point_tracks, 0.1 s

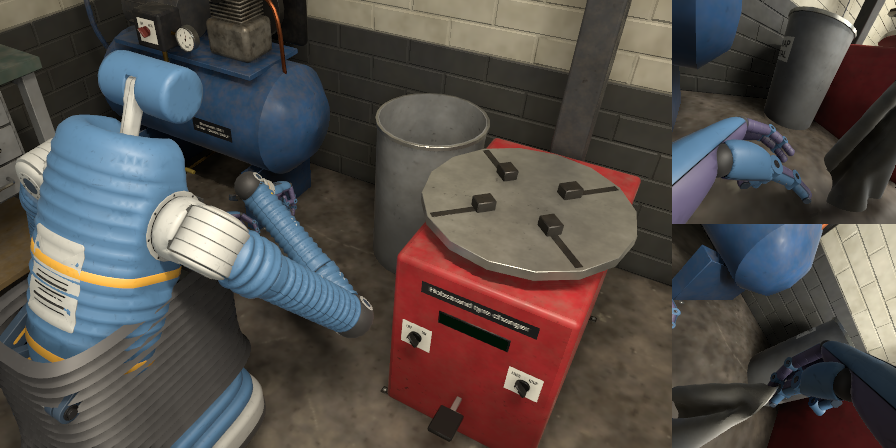R -153 -34 1900, 33 69 64, 40 -72 57, 0, tips 11 38 143, 26 41 142, 7 48 145, -9 36 57. L -316 55 2122, 64 75 -19, -70 45 -55, 47, tips 15 -10 144, 23 -72 142, 6 -72 142, -9 -31 70. Camera 1584, -1 -78 -62
0: (272.9, 185.1, 1.823)
1: (286.3, 214.5, 1.894)
2: (289.1, 210.2, 1.905)
3: (0.011, 0.038, 0.143)
4: (0.026, 0.041, 0.142)
5: (0.007, 0.048, 0.145)
6: (-0.009, 0.036, 0.057)
10: (227.9, 213.4, 2.145)
11: (240.5, 242.5, 2.103)
12: (255.0, 233.8, 2.140)
13: (0.015, -0.010, 0.144)
14: (0.023, -0.072, 0.142)
15: (0.006, -0.072, 0.142)
16: (-0.009, -0.031, 0.070)

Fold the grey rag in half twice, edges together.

0: (272.9, 185.1, 1.823)
1: (286.3, 214.6, 1.894)
2: (289.1, 210.1, 1.906)
3: (0.018, 0.080, 0.132)
4: (0.016, 0.024, 0.131)
5: (0.004, 0.023, 0.129)
6: (-0.009, 0.035, 0.058)
14: (0.024, -0.072, 0.142)
